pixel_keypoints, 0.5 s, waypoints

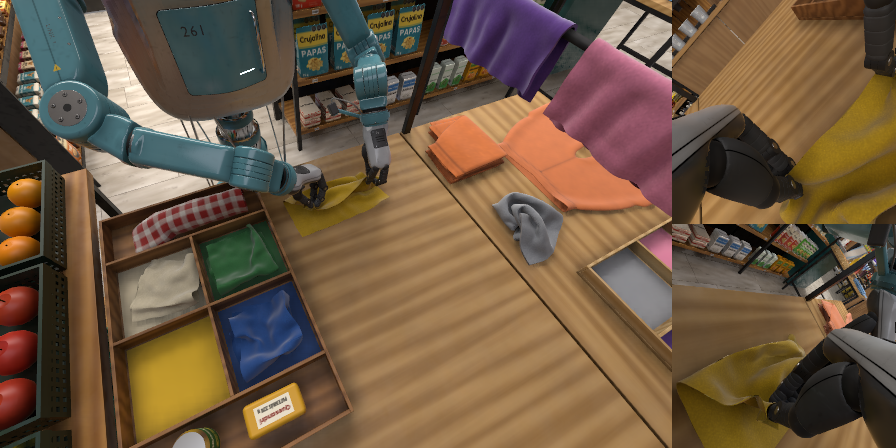R -59 -53 712, 13 58 80, 66 -65 37, 0, tips 12 42 123, 17 52 124, 3 52 125. L 87 -111 752, -4 53 85, -33 -81 49, 0, tips 14 -40 125, 22 -47 125, 4 -50 125. Base. Camera 1379, 4 -53 -85

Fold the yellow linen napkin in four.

R471421509473479509481469513t507522490i503484493m501492496 L543390514534438512537447512t504472487i498516492m501510495 B500500500
